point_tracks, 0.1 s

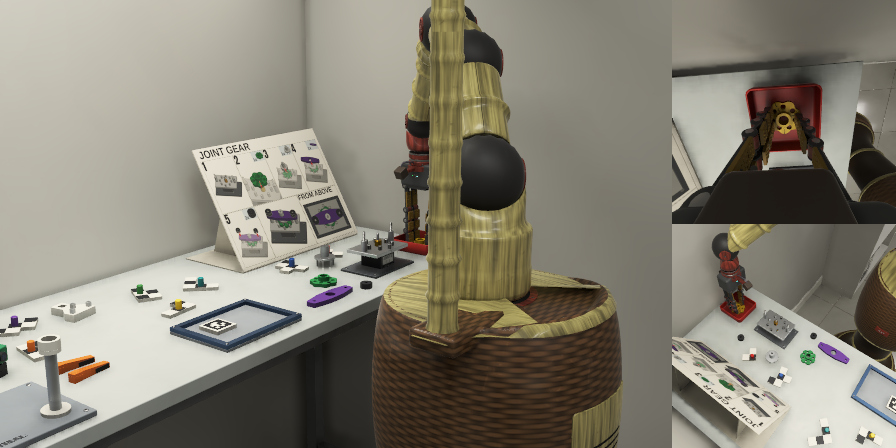R 207 26 2163, 1 97 25, 76 16 -63, 34. Camera 599, -1 -97 -25
0: (420.6, 185.5, 2.133)
1: (410.7, 231.8, 2.180)
2: (428.8, 235.4, 2.146)

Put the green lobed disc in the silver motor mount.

0: (420.6, 177.1, 2.128)
1: (409.1, 223.4, 2.178)
2: (430.6, 227.5, 2.138)
